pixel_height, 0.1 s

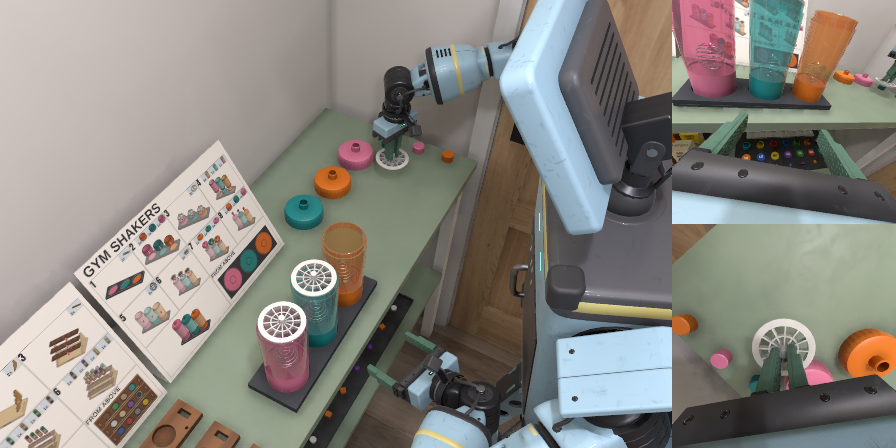R 145 1032 1194, -1 100 0, -74 0 -67, 10. L 110 1045 611, -65 31 69, 73 0 69, 96. Base. Camera 1106, 0 74 68, 100 0 0

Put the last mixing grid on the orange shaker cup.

R384148119500500499490 L392354061 B500500500
